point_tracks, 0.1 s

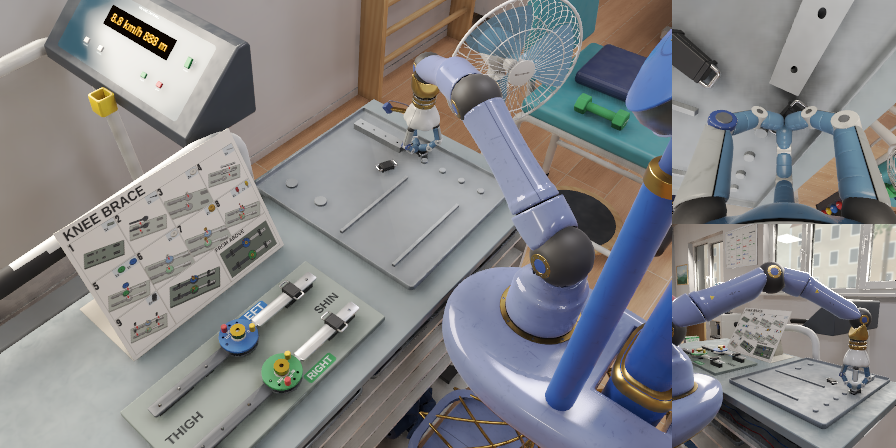R 217 -198 1750, -1 69 72, 72 -49 49, 3, tips 0 -9 132, 8 5 132, -8 5 132. Base. Camera 1138, 1 -69 -72
0: (421.5, 111.5, 1.663)
1: (413.8, 150.2, 1.744)
2: (419.4, 146.4, 1.755)
3: (0.000, -0.009, 0.132)
4: (0.008, 0.005, 0.132)
5: (-0.008, 0.005, 0.132)
base: (0.000, 0.000, 0.000)

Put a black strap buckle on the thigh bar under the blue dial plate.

0: (420.3, 112.6, 1.662)
1: (412.6, 151.7, 1.742)
2: (418.4, 147.5, 1.754)
3: (0.000, -0.010, 0.133)
4: (0.009, 0.004, 0.133)
5: (-0.010, 0.005, 0.133)
